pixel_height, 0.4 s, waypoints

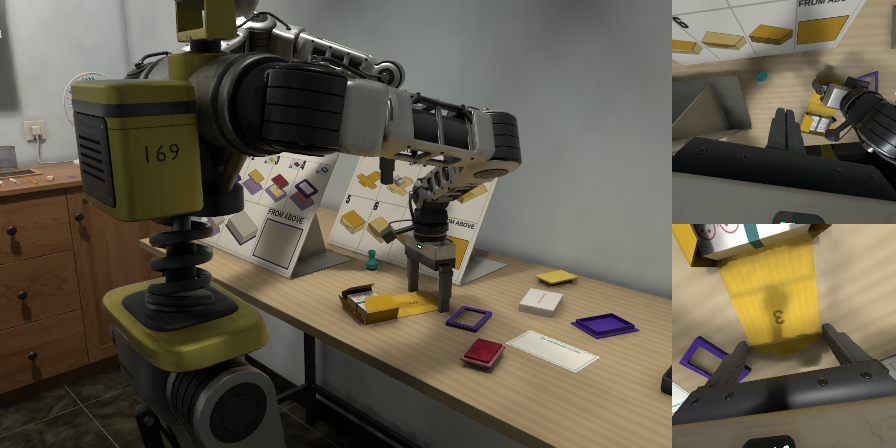R 180 449 1069, 0 100 0, -40 0 92, 102. L 105 236 1196, 0 100 0, 40 0 -92, 1. Base. Camera 461, 0 27 96, 100 1 0

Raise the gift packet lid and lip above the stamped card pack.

R427295011500500500494 L386177225500500500505 B500500500
